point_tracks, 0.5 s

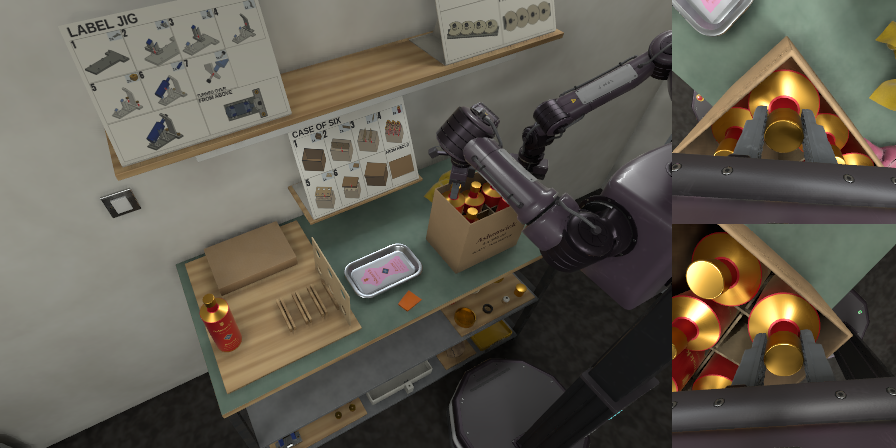R 578 -110 1343, 4 67 74, 95 21 -24, 31. L 380 -106 1348, 4 66 75, 31 -72 62, 32. Base. Camera 1214, -4 -66 -75
0: (527.8, 159.2, 1.253)
1: (508.0, 187.0, 1.349)
2: (524.9, 190.1, 1.337)
10: (460.5, 160.8, 1.259)
11: (454.9, 184.5, 1.364)
12: (452.7, 195.3, 1.332)
base: (0.000, 0.000, 0.000)

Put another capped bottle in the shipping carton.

0: (525.2, 165.7, 1.272)
1: (510.9, 193.6, 1.364)
2: (517.5, 194.8, 1.359)
10: (459.3, 167.8, 1.279)
11: (453.2, 193.9, 1.375)
12: (452.3, 198.1, 1.362)
